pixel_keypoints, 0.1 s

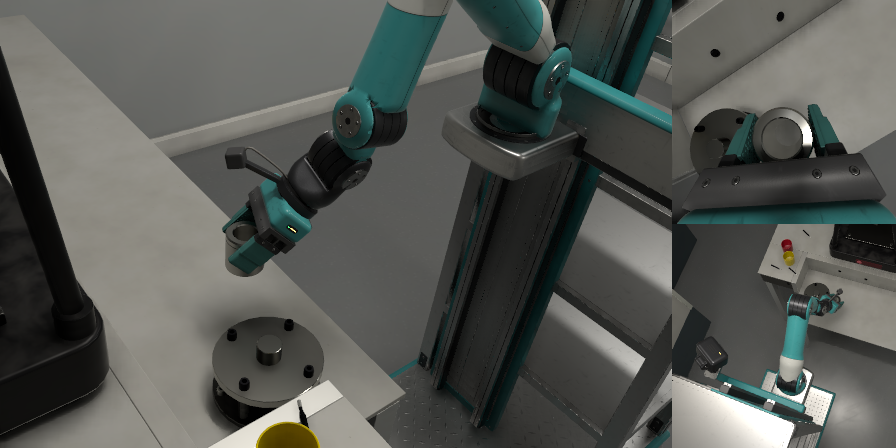R -134 31 950, -74 62 26, -25 -62 75, 56. Camera 767, 11 -79 -61

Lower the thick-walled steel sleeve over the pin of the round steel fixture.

R477479462420592460409545452
